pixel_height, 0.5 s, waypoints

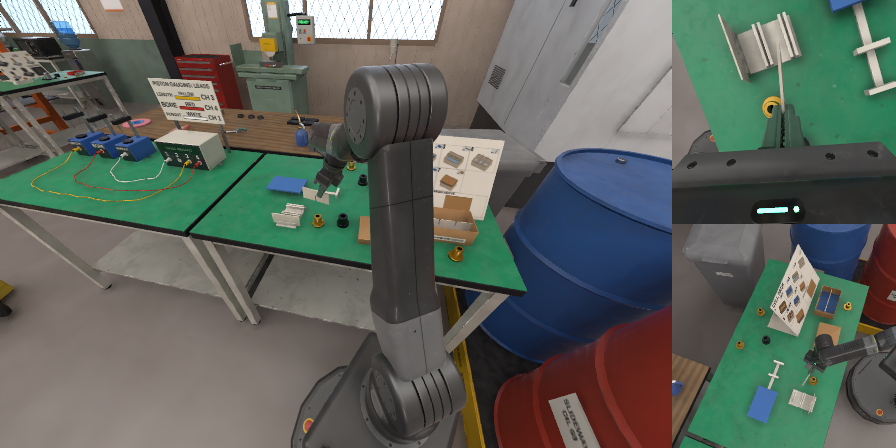R -55 470 666, -35 92 17, 45 1 89, 2. Base. Camera 602, 0 68 73, 100 0 0

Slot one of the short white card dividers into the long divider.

R376197139493559495498
